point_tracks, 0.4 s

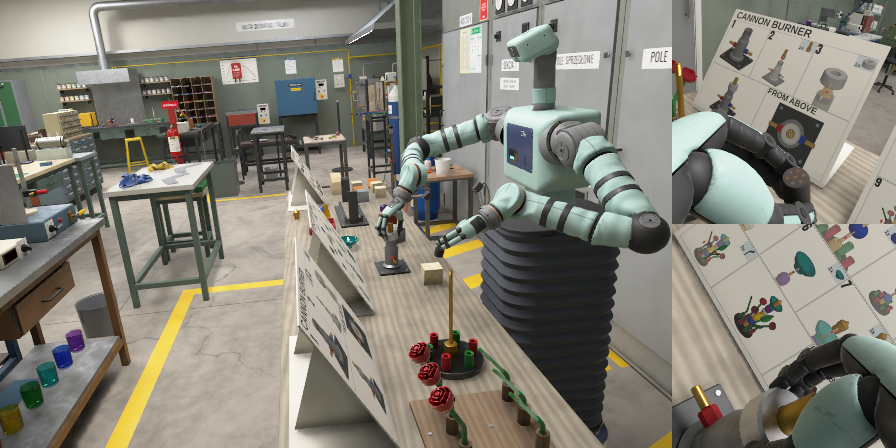R 180 32 1534, 7 95 30, -91 19 -38, 38, tips 13 15 104, 20 63 105, 5 67 105. L 270 47 1205, -67 49 56, 47 -30 83, 12, tips 12 -25 104, 19 -49 105, 5 -49 105. Base. Camera 629, -8 -95 -30
0: (389.3, 197.0, 1.499)
1: (398.5, 231.3, 1.545)
2: (383.0, 234.8, 1.523)
3: (0.013, 0.015, 0.104)
4: (0.020, 0.063, 0.105)
5: (0.005, 0.067, 0.105)
10: (481.7, 218.3, 1.138)
11: (443.4, 239.7, 1.218)
12: (439.9, 243.9, 1.192)
13: (0.012, -0.025, 0.104)
14: (0.019, -0.049, 0.105)
15: (0.005, -0.049, 0.105)
base: (0.000, 0.000, 0.000)

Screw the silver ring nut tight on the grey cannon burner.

0: (388.5, 197.2, 1.499)
1: (396.7, 233.4, 1.528)
2: (383.4, 233.3, 1.540)
3: (0.014, 0.038, 0.099)
4: (0.019, 0.053, 0.103)
5: (0.005, 0.055, 0.102)
10: (481.6, 218.4, 1.137)
11: (442.7, 240.6, 1.213)
12: (440.5, 243.3, 1.196)
13: (0.014, -0.040, 0.100)
14: (0.018, -0.043, 0.102)
15: (0.005, -0.042, 0.101)
